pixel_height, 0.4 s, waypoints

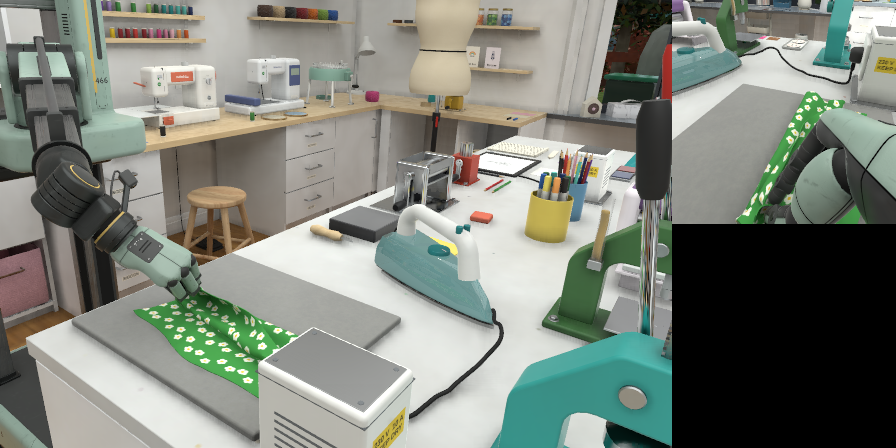R -211 397 738, 28 85 44, 84 0 -54, 1, tips 15 28 124, 19 42 122, 7 45 62, -10 43 55. Camera 450, 1 35 94, 100 -3 0

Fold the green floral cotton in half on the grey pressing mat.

R174302035510499493499t501505499i500498499m500499501r500499500
